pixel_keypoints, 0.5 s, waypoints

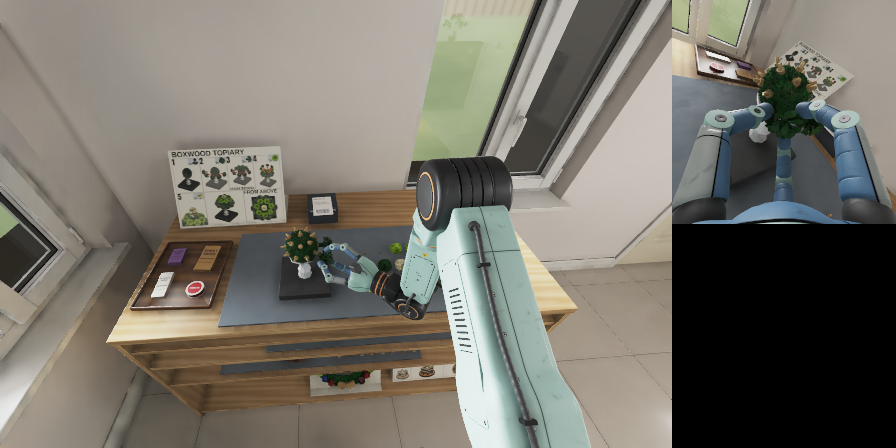R -25 96 758, -84 -33 42, 54 -57 63, 32, tips 0 -22 146, 21 12 146, -22 13 146. Base. Head -20 42. Camera 1526, 0 -74 -67

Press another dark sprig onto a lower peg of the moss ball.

R527575503485556508492543496t500525487i468483479m532482479 B500500500 E501500
